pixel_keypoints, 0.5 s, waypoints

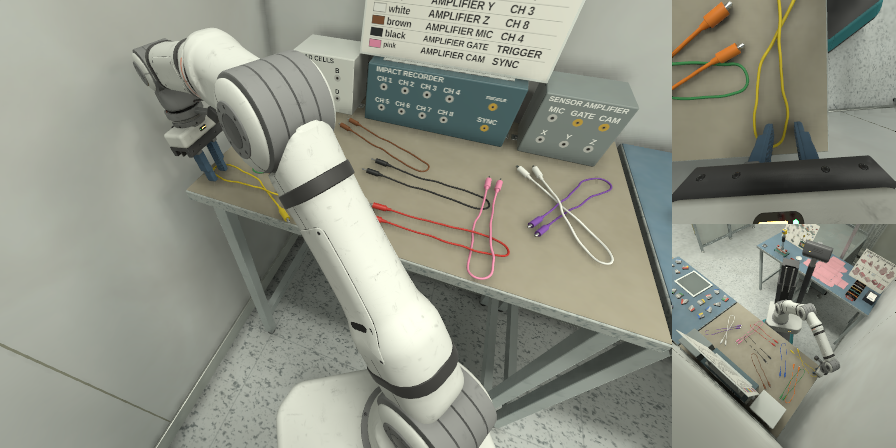R -266 -119 706, 16 69 70, -37 70 -61, 28. Base. Head -10 49. Camera 475, 0 -65 -76

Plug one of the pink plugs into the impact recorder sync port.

R354293394389372410375391406 B500500500
